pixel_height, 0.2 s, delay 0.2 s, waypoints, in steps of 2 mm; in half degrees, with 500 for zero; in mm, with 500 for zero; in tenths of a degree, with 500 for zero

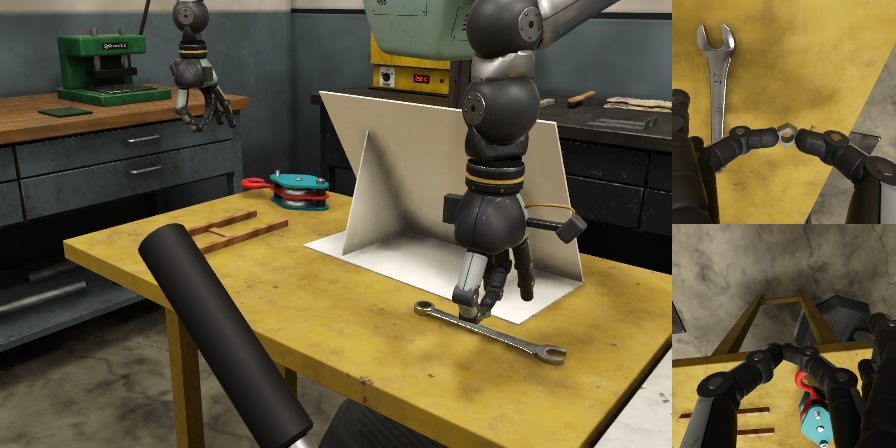R -308 260 1458, 0 100 0, 68 -1 73, 0, tips 0 -8 144, 23 78 145, 0 3 146, -23 77 145. L 167 331 667, 0 100 0, -56 0 -83, 12, tips 0 18 129, 23 -85 142, 0 -12 130, -23 -82 143. Base. Camera 1263, 0 32 95, 100 0 0

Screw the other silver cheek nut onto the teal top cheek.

R197124502500500500501t500517490i500500500m500473483r500500500 L388276471501494499488t500498499i500501500m500505498r500499499 B500500500
